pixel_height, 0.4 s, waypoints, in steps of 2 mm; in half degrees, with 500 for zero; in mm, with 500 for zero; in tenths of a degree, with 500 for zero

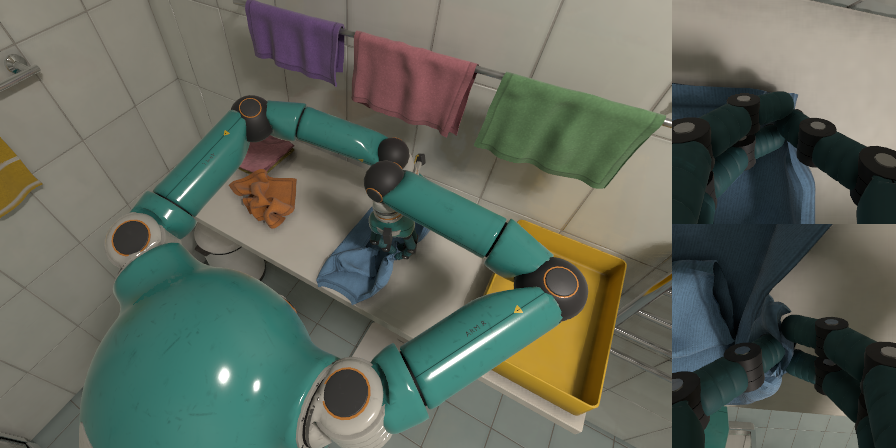R 117 709 468, 19 98 4, 95 -17 -26, 0, tips 0 -8 143, 12 7 145, -12 7 145. L 217 754 624, 48 87 10, 78 -37 -50, 0, tips 0 4 144, 12 -3 145, -12 -7 147. Base. Camera 1667, -2 79 61, 100 2 0

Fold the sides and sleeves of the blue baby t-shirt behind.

R384244478506506497500t500506498i500495498m500496498 L422206455494500494500t500493497i500503499m500509496
